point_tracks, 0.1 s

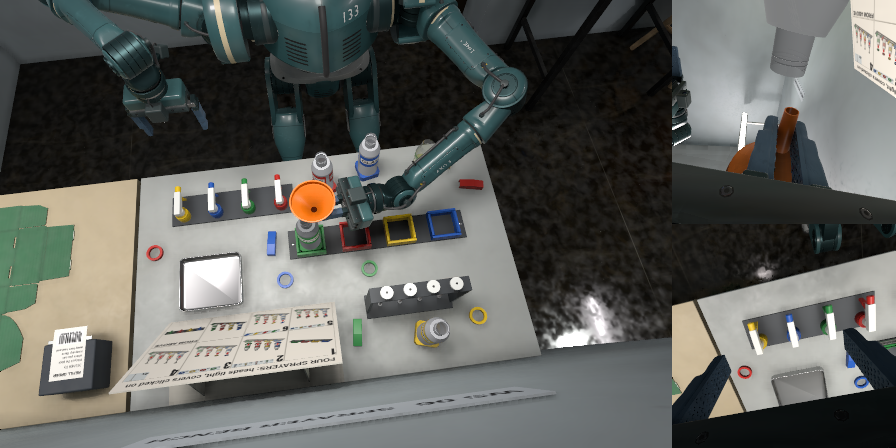R -351 -215 865, 1 34 94, 99 -12 3, 110. L -51 -25 849, -94 22 -24, 30 89 -35, 14. Base. Camera 1021, -1 -34 -94
0: (150.7, 89.0, 0.753)
1: (145.7, 128.5, 0.863)
2: (205.1, 121.7, 0.867)
10: (363.0, 199.7, 0.879)
11: (313.6, 218.2, 0.844)
12: (309.2, 204.4, 0.855)
base: (0.000, 0.000, 0.000)

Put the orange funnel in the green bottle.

0: (150.7, 89.0, 0.753)
1: (145.7, 128.5, 0.863)
2: (205.1, 121.6, 0.867)
10: (356.9, 201.3, 0.886)
11: (307.5, 219.0, 0.851)
12: (303.8, 206.9, 0.861)
